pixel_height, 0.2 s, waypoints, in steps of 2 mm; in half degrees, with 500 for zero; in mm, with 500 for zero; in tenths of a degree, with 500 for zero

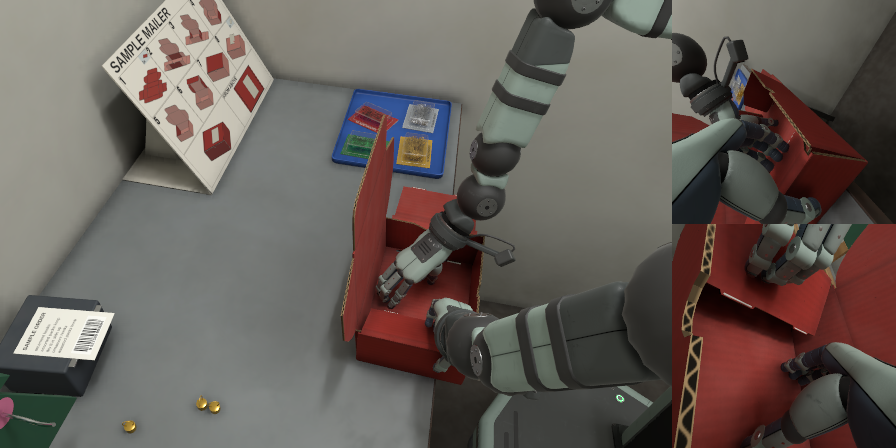R 138 731 527, -6 99 8, -86 -1 -52, 74, tips 11 -4 105, 17 83 106, 3 83 105, -11 86 102. L 162 681 395, -20 98 5, -24 0 -97, 53, tips 13 -8 104, 17 -74 105, 3 -73 105, -11 -70 102. Base. Camera 1504, 1 73 68, 100 -2 0

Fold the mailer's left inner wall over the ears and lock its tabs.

R412292382501500499503t502498499i500502499m500502501r500500500 L439349408500500500493t500496500i500502500m500499500r500505500 B500500500
